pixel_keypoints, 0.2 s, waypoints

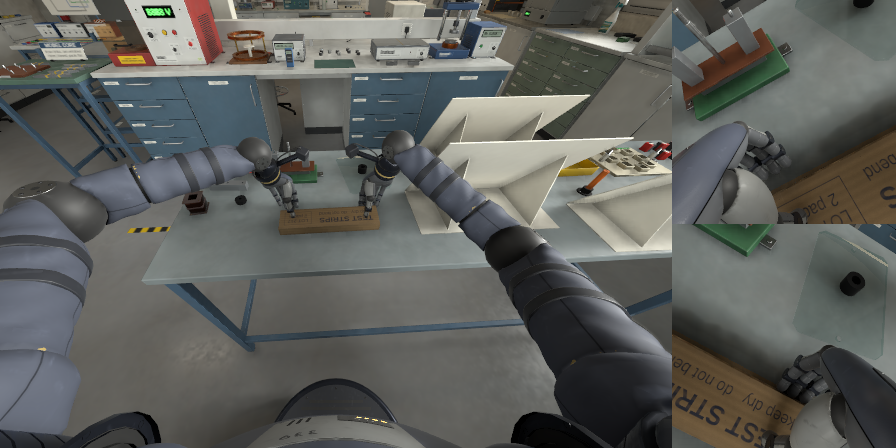R 87 -45 687, -17 90 40, -7 -41 91, 44, tips 15 18 124, 21 76 125, 4 78 126, -12 77 122, -27 79 109. L -129 -47 686, 22 83 51, 7 51 -86, 45, tips 15 -16 124, 21 -76 125, 4 -76 125, -12 -77 122, -28 -79 109. Base. Head 0 49. Camera 517, 0 -66 -75

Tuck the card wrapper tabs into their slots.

R537419498529482504526473492t500500500i500500500m500499500r500500500l500500500 L443420499456481513458469493t500495500i500500500m500500500r500500500l500500500
